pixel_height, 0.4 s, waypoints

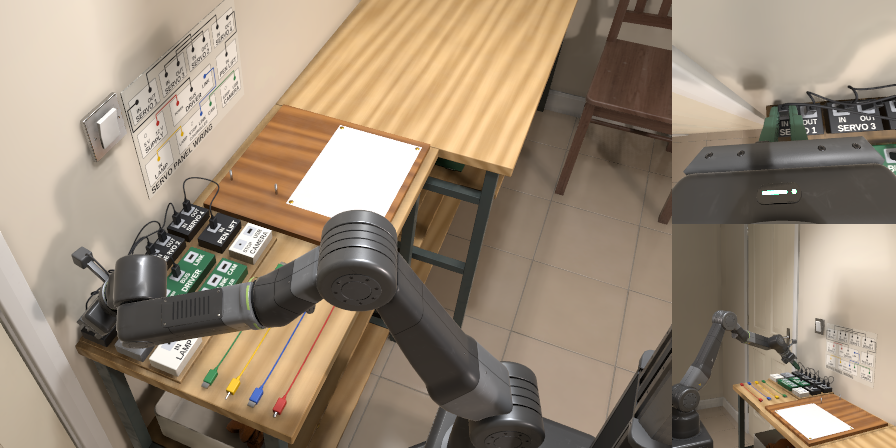R -421 981 704, -58 77 26, 40 -2 92, 14. Base. Camera 1045, 0 72 69, 100 -1 0

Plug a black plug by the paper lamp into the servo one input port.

R095319052500500500486 B500500500
